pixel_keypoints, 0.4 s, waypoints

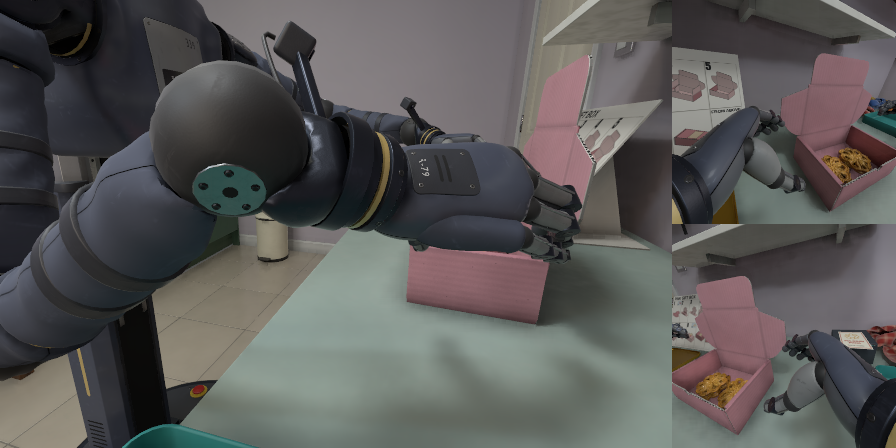R 123 4 296, 41 42 81, 91 -24 -34, 83, tips 15 -2 124, 21 96 126, 4 96 125, -13 96 122, -27 97 106. L 256 -98 655, -11 81 -58, -86 22 46, 89, tips 15 5 124, 21 -99 125, 4 -98 125, -13 -99 122, -28 -99 105. Base. Camera 1011, 1 -96 -27

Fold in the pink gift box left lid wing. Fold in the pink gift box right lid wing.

R623381501582523498699484504t500500500i500500500m500500500r500500500l500500500 L623363500605433496655412505t549457492i503473488m500478497r499485497l498497498 B500500500
